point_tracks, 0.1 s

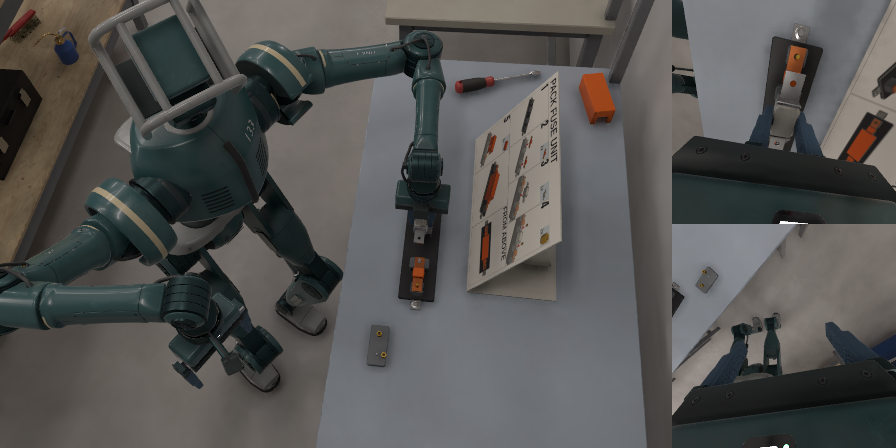R -190 214 1125, 8 50 86, -62 70 -35, 110. L 190 -9 1509, 8 50 86, 98 11 -15, 29. Base. Camera 1392, -8 -50 -86
0: (202.0, 324.8, 1.021)
1: (246.1, 322.4, 1.147)
2: (192.9, 382.8, 1.102)
10: (422.2, 189.7, 1.405)
11: (431.6, 220.3, 1.505)
12: (409.4, 217.8, 1.513)
base: (0.000, 0.000, 0.000)

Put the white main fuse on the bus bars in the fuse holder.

0: (201.9, 324.9, 1.021)
1: (246.1, 322.4, 1.148)
2: (192.8, 382.8, 1.102)
10: (423.1, 197.2, 1.410)
11: (426.1, 226.7, 1.512)
12: (416.9, 225.9, 1.514)
